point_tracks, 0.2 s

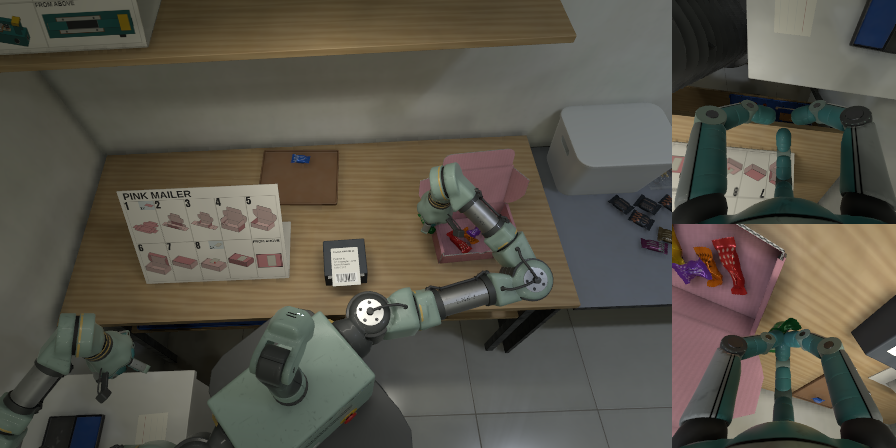R 256 -2 1215, 2 39 92, -100 3 1, 0, tips 0 -9 144, 5 5 144, -5 1 143. L -476 326 1026, 4 50 86, -76 57 -30, 21, tips 0 18 132, 16 -10 133, -16 -9 133. Base. Camera 1192, -4 -50 -86
0: (436.4, 203.4, 1.105)
1: (431.6, 222.2, 1.215)
2: (424.3, 222.4, 1.215)
3: (0.000, -0.009, 0.144)
4: (0.005, 0.005, 0.144)
5: (-0.005, 0.001, 0.143)
10: (105.1, 350.0, 0.922)
11: (122.3, 369.0, 1.020)
12: (138.1, 357.3, 1.032)
13: (0.000, 0.018, 0.132)
14: (0.016, -0.010, 0.133)
15: (-0.016, -0.009, 0.133)
base: (0.000, 0.000, 0.000)

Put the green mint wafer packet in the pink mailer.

0: (470.1, 201.7, 1.104)
1: (462.7, 221.4, 1.213)
2: (455.5, 222.2, 1.213)
3: (0.000, 0.001, 0.139)
4: (-0.007, -0.004, 0.135)
5: (0.008, -0.005, 0.135)
10: (105.0, 349.8, 0.923)
11: (122.3, 368.8, 1.020)
12: (138.0, 357.1, 1.032)
13: (0.000, 0.017, 0.132)
15: (-0.016, -0.009, 0.132)
